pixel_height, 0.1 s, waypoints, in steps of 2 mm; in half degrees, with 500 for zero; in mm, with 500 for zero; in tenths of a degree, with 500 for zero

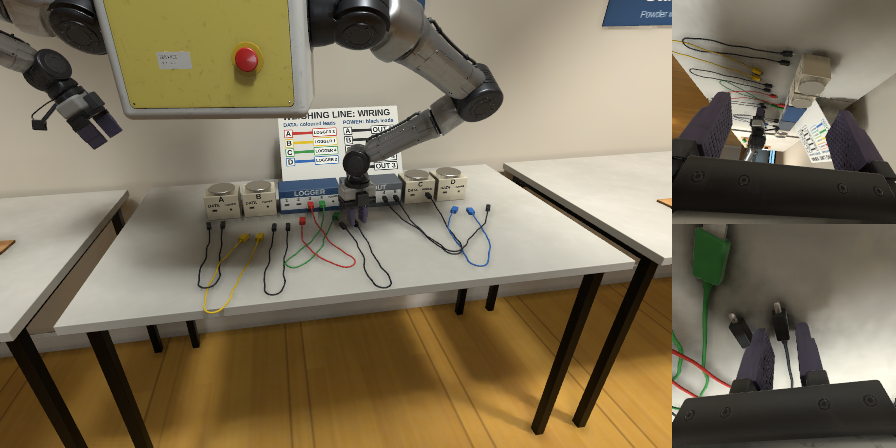R 52 501 985, 0 100 -1, 94 0 33, 24. L -575 241 941, 46 88 7, -15 0 99, 94. Base. Camera 1270, -1 47 88, 100 2 0

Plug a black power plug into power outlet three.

R356219381500499500499 L105135515 B500500500
